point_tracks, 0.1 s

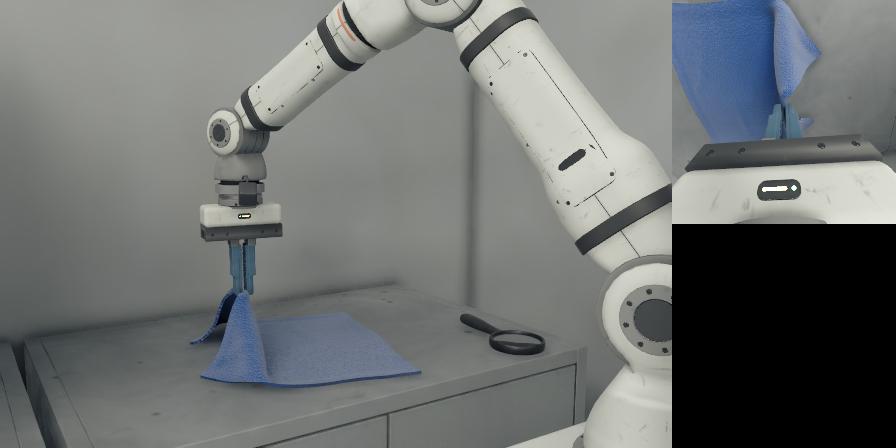R -136 91 992, 1 99 14, -94 6 -33, 4. Camera 337, -1 -99 -14
0: (239.6, 203.9, 0.975)
1: (250.4, 284.5, 0.996)
2: (234.0, 286.0, 0.988)

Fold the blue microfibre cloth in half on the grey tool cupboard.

0: (252.5, 178.9, 0.978)
1: (263.5, 259.8, 0.999)
2: (246.8, 261.2, 0.990)
